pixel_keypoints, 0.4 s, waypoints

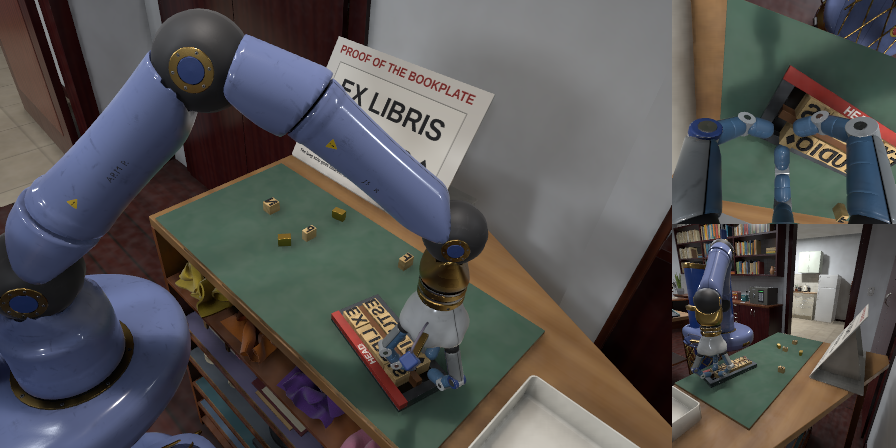R 127 209 722, -4 80 61, -51 -54 67, 27, tips 0 -21 131, 19 9 131, -20 9 132. Base. Camera 642, 4 -78 -62

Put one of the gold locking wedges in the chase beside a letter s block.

R600607484600718479573673493t500493502i506506502m495506501 B500501500
